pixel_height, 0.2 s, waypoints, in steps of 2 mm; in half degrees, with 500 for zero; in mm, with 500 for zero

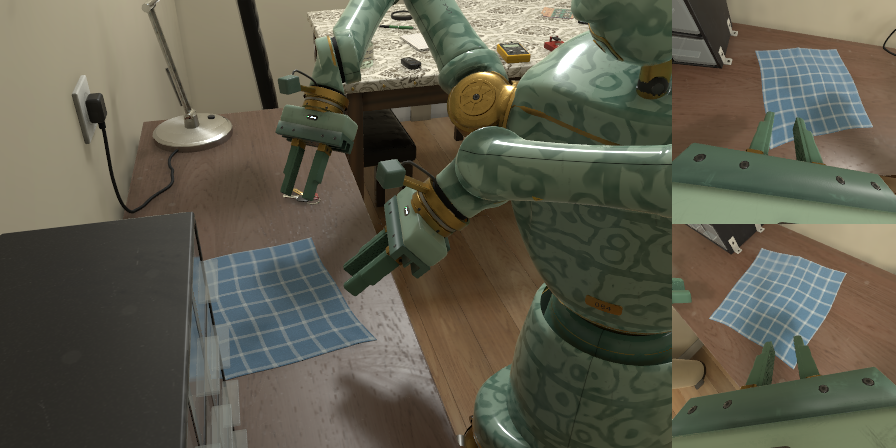R -75 484 845, -32 75 -58, -88 1 48, 28. L 5 487 633, -73 69 0, 0 1 100, 28. Camera 1388, -2 54 84, 100 4 0

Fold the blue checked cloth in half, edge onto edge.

R298197445500500501500 L355284443500501500500
